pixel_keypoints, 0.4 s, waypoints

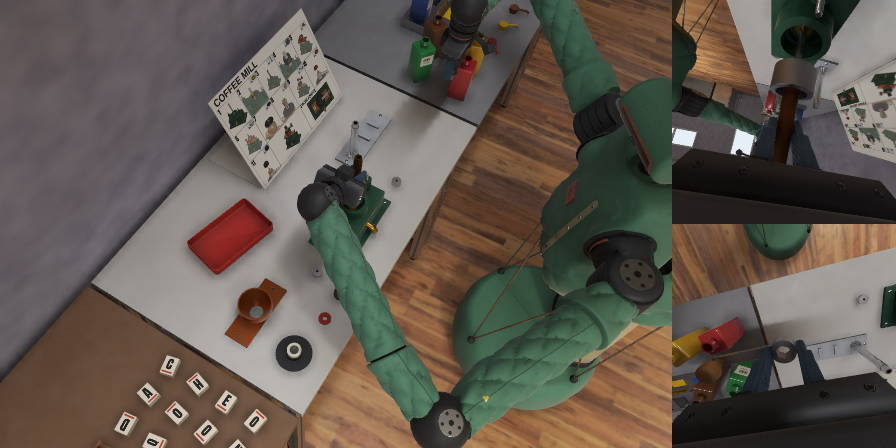R 308 -411 1586, -4 51 86, -51 73 -46, 34. L 49 -121 1412, 42 -38 83, -86 -46 23, 21. Camera 1384, 4 -51 -86

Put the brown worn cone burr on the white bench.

R623218500614266495612273505 L501400419519374424527380427
